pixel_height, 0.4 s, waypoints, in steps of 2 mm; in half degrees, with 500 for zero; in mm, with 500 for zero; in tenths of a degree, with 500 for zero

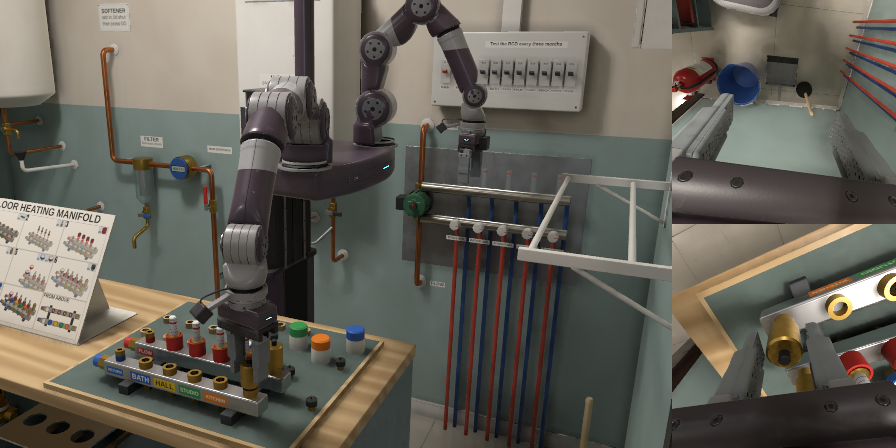R -146 532 948, 0 100 0, -81 0 58, 43. L 378 351 1711, 0 100 0, 50 0 87, 94. Base. Camera 1505, 0 28 96, 100 0 0

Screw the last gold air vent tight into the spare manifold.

R248368486500482500457 L469175577 B500500500
